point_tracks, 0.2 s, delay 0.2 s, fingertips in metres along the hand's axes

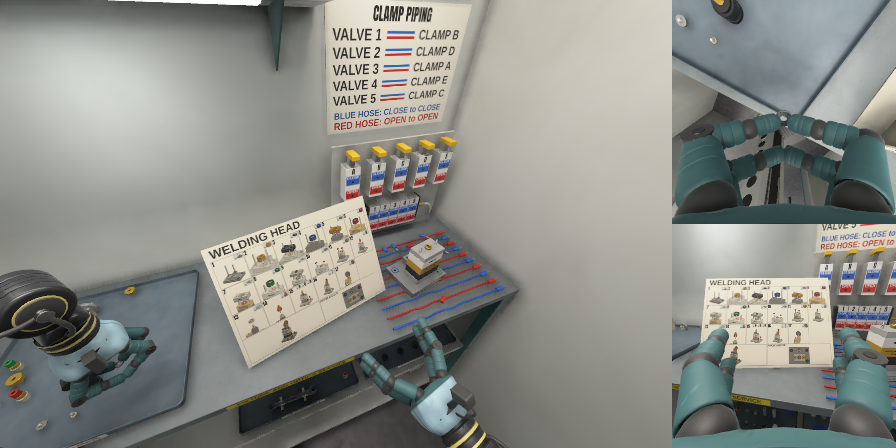R 113 228 444, -51 -59 63, 86 -32 40, 112, tips 19 -66 131, 19 66 131, -19 66 131, -19 -66 131. L -386 272 432, -1 79 62, 63 -48 61, 5, tips 19 10 108, 19 -11 109, -19 -6 109, -19 6 109. Base. Camera 1466, 0 -78 -62
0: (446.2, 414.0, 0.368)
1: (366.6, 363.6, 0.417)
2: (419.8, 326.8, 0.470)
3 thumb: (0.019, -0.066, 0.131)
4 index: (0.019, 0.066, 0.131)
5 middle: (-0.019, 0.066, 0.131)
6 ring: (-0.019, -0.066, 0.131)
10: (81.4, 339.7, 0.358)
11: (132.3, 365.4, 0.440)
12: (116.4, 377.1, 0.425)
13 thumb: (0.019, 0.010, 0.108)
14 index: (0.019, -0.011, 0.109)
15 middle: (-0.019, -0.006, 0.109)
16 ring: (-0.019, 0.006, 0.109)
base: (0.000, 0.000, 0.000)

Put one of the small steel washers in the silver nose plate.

0: (446.2, 414.1, 0.368)
1: (366.6, 363.7, 0.417)
2: (419.7, 326.9, 0.470)
10: (94.6, 329.1, 0.351)
11: (142.6, 358.3, 0.431)
12: (129.9, 367.8, 0.419)
13 thumb: (0.019, 0.007, 0.106)
14 index: (0.019, -0.005, 0.105)
15 middle: (-0.019, -0.001, 0.105)
16 ring: (-0.019, 0.000, 0.104)
